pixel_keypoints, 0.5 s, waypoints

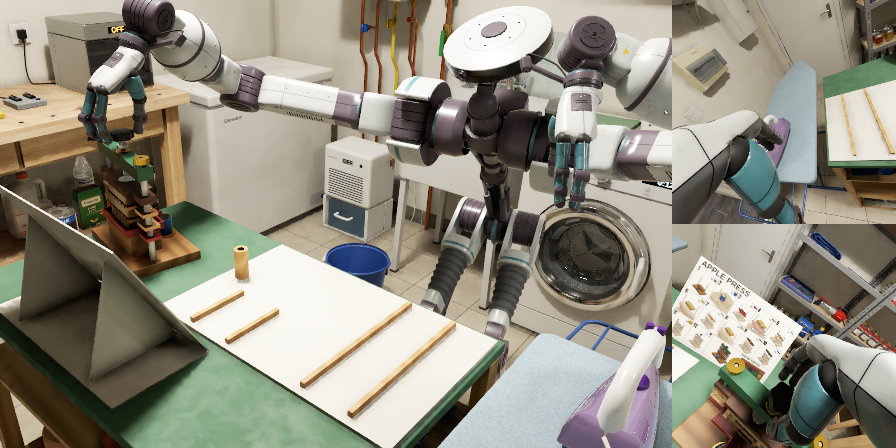R -457 -199 1270, -3 89 45, -63 34 -70, 61, tips 22 17 153, 34 98 154, 9 98 155. L 401 -73 1075, -3 90 44, 18 -43 88, 119, tips 21 14 152, 30 -130 154, 6 -130 154. Camera 684, 3 -90 -44

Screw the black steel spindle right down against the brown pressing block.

R277275502286352503285367499t500506500i500496500m500495500 L734342500
